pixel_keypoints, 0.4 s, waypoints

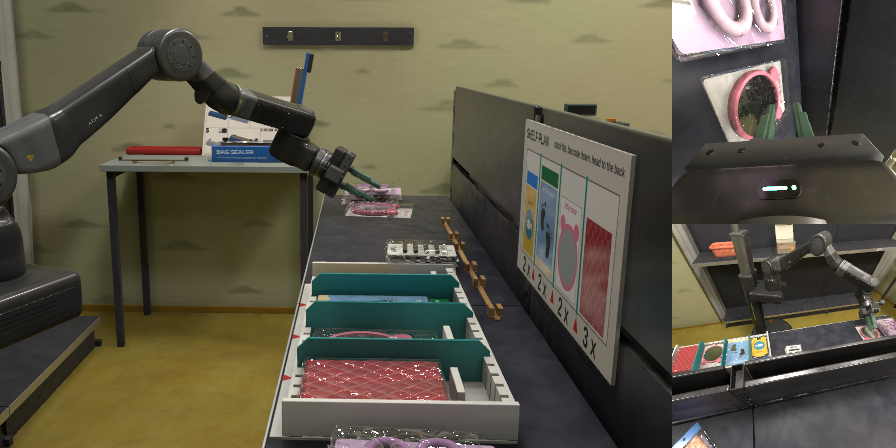R 85 -76 1717, 88 47 -2, 45 -85 -25, 24. Base. Camera 342, 0 -98 -22

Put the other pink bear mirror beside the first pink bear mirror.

R490415500 B500500500
